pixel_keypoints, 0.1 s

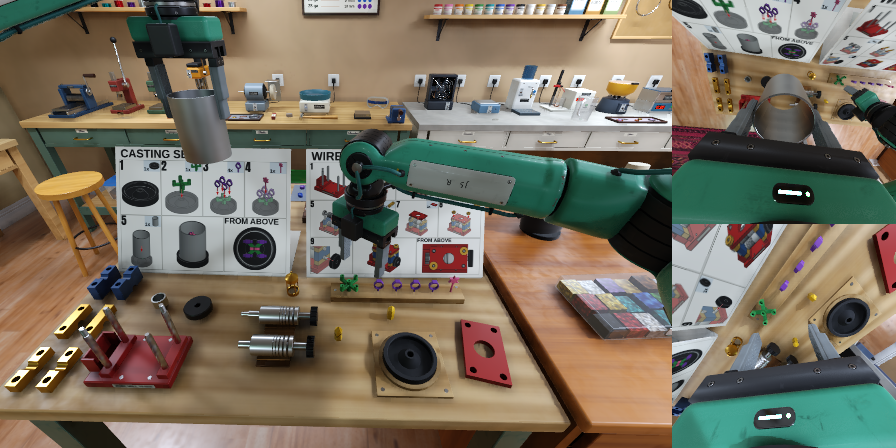R 49 71 572, 0 84 54, 76 35 -55, 70. L -219 -180 471, 0 83 56, 100 5 -8, 76. Base. Camera 1366, 0 -83 -55

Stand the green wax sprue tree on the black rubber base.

R516483573498542569531575562 L338189498387328499336327498 B500500500
